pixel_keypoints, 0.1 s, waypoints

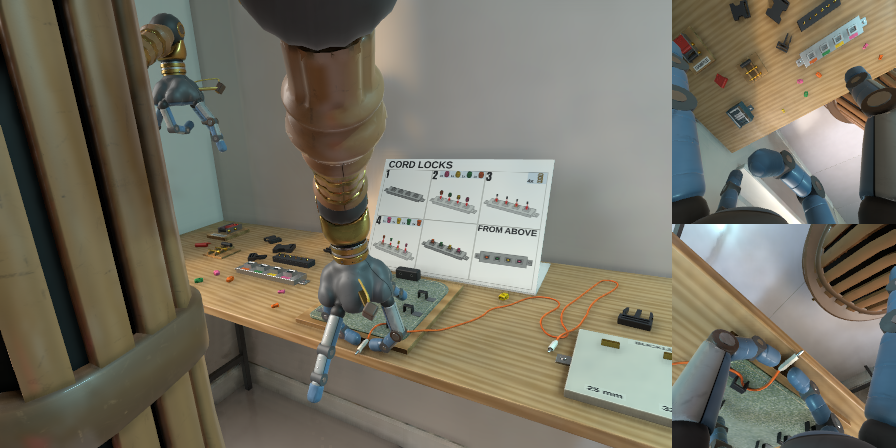R 53 217 749, 16 91 38, -81 -10 58, 20, tips 0 -20 163, 146 0 157, 0 20 163, -146 0 158. L -393 -202 1105, 8 96 27, 93 2 -36, 195, tips 0 110 179, 144 0 159, 0 -110 179, 26 0 114. Base. Camera 419, -8 -96 -27

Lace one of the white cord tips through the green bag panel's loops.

R519594500537683502521675497t500505500i499500501m500495500r500500500 L343314500t500500500i502500499r500500501 B500500500
